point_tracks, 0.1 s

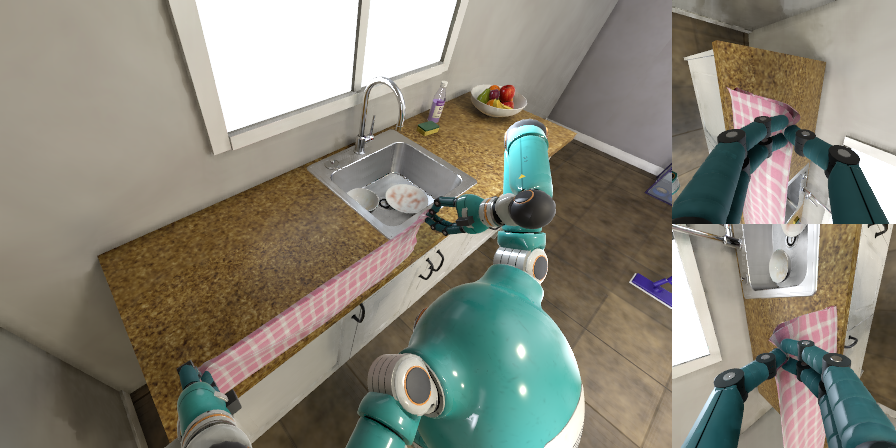R 241 -18 761, -49 4 87, 41 89 19, 0, tips 0 -6 146, 12 4 146, -12 4 147. L -219 251 487, -48 3 88, -40 -90 -19, 0, tips 0 8 144, 12 -3 146, -12 -2 146. Camera 1722, 5 -67 -74
0: (474.9, 212.6, 0.657)
1: (430.5, 212.3, 0.759)
2: (433.3, 219.5, 0.763)
3: (0.000, -0.006, 0.146)
4: (0.012, 0.004, 0.146)
5: (-0.012, 0.004, 0.147)
10: (205.9, 421.3, 0.382)
11: (194.3, 375.8, 0.485)
12: (200.4, 385.8, 0.489)
13: (0.000, 0.008, 0.144)
14: (0.012, -0.003, 0.146)
15: (-0.012, -0.002, 0.146)

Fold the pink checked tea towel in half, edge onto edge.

0: (474.8, 212.5, 0.657)
1: (430.5, 212.2, 0.760)
2: (433.3, 219.4, 0.763)
3: (0.000, 0.023, 0.127)
4: (0.012, -0.018, 0.134)
5: (-0.012, -0.021, 0.133)
10: (205.9, 420.7, 0.383)
11: (194.2, 375.4, 0.486)
12: (200.3, 385.4, 0.490)
13: (0.000, -0.019, 0.128)
14: (0.012, 0.017, 0.134)
15: (-0.012, 0.020, 0.133)
